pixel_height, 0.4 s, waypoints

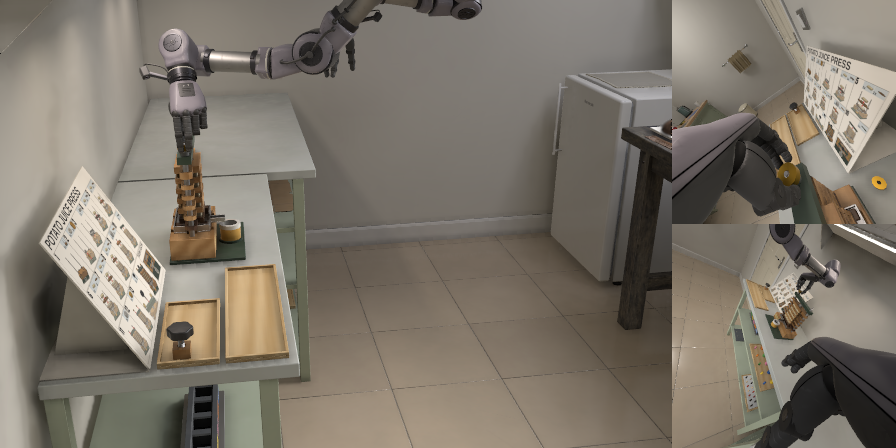R 8 429 2284, 0 100 0, -60 0 -80, 96, tips 15 -10 124, 26 103 125, 5 104 125, -11 40 66, -27 37 59. L -350 471 1656, 0 100 0, -27 0 96, 29, tips 15 -21 124, 22 -65 125, 5 -64 125, -11 -40 66, -27 -38 59. Base. Camera 757, -1 37 93, 100 2 0

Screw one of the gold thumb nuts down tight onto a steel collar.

R340069328t500500500i500500500m500500500r500500500l500500500 L182143286500500500477t503469491i499513496m500513495r500500497l500500497 B500500500
